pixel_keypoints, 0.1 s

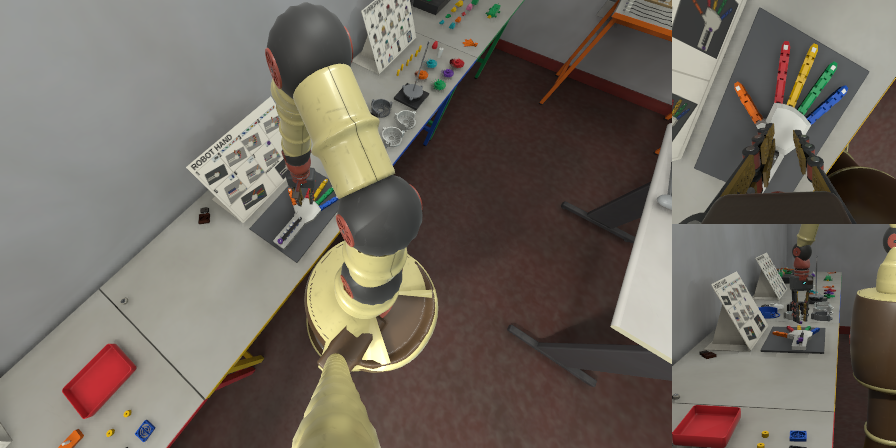R -119 -95 995, -1 41 91, 100 9 -3, 29. Camera 971, 0 -41 -91

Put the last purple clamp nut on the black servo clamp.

R474423521470448520482450519
